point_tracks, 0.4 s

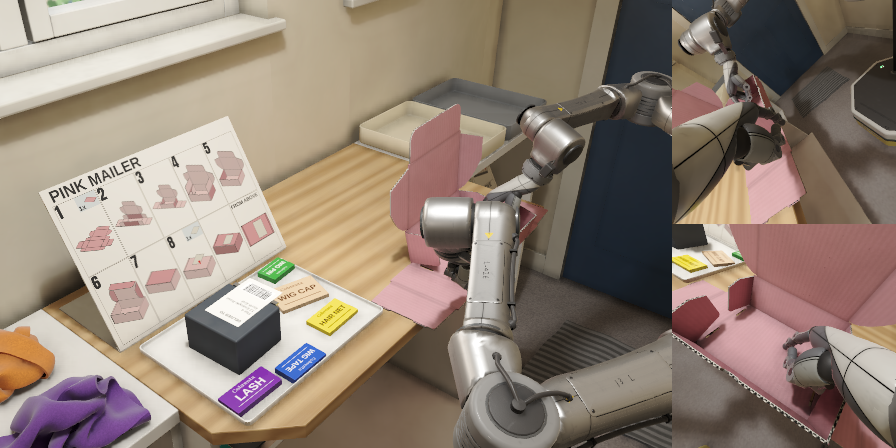R 352 35 1417, 2 98 18, -87 -7 49, 0, tips 27 86 102, 31 119 131, 5 43 70, -11 41 63. L 219 131 1190, -14 81 56, -62 37 -69, 0, tips 27 -85 102, 31 -119 131, 5 -43 69, -11 -40 63. Base. Camera 1591, 0 -85 -52
0: (502.5, 183.3, 1.395)
1: (505.6, 239.8, 1.412)
2: (496.3, 239.0, 1.422)
3: (0.027, 0.086, 0.102)
4: (0.031, 0.119, 0.131)
5: (0.005, 0.043, 0.070)
6: (-0.011, 0.041, 0.063)
10: (475.2, 242.9, 1.122)
11: (454.9, 299.1, 1.183)
12: (460.4, 294.1, 1.196)
13: (0.027, -0.085, 0.102)
14: (0.031, -0.119, 0.131)
15: (0.005, -0.043, 0.069)
16: (-0.011, -0.040, 0.063)
base: (0.000, 0.000, 0.000)

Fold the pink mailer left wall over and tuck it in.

0: (500.6, 187.5, 1.400)
1: (506.4, 243.7, 1.416)
2: (497.2, 243.2, 1.426)
3: (0.028, 0.085, 0.102)
4: (0.027, 0.107, 0.135)
5: (0.006, 0.043, 0.070)
10: (465.1, 272.4, 1.083)
11: (436.2, 316.4, 1.164)
12: (443.2, 310.9, 1.175)
15: (0.006, -0.043, 0.069)
16: (-0.010, -0.040, 0.064)
